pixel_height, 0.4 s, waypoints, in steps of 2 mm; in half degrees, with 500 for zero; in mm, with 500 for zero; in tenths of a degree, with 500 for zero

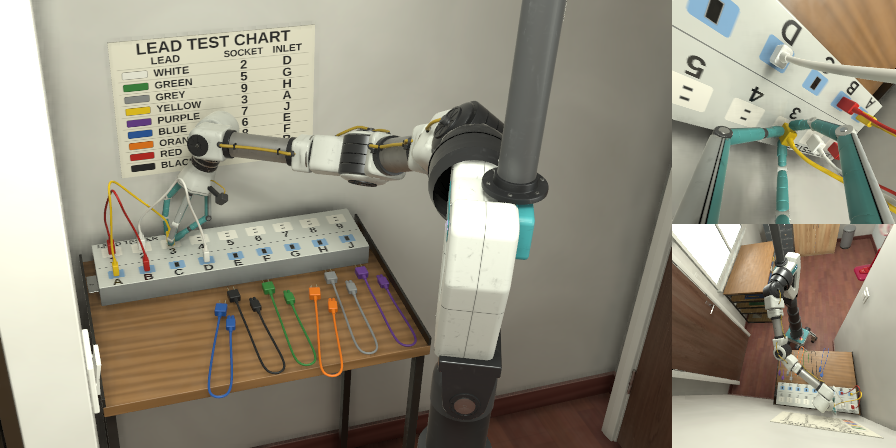R -330 1232 1769, -38 92 -5, -87 -37 -31, 14, tips 0 -6 194, 15 6 197, -16 6 198. Base. Camera 2116, 2 56 83, 100 -3 0

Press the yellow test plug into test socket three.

R173237441500500500501t500499500i501500500m499500500 B500501500
